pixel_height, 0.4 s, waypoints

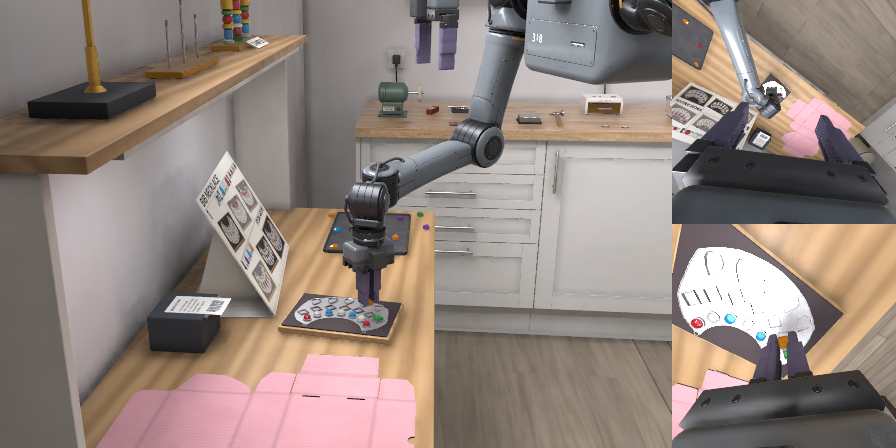R 60 650 1433, 0 100 0, 87 0 50, 14. L 182 169 1434, 0 100 0, 30 0 -95, 94. Base. Camera 709, 0 32 95, 100 1 0

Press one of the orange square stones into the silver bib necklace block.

R368300053500500500486 L433059539 B500500500
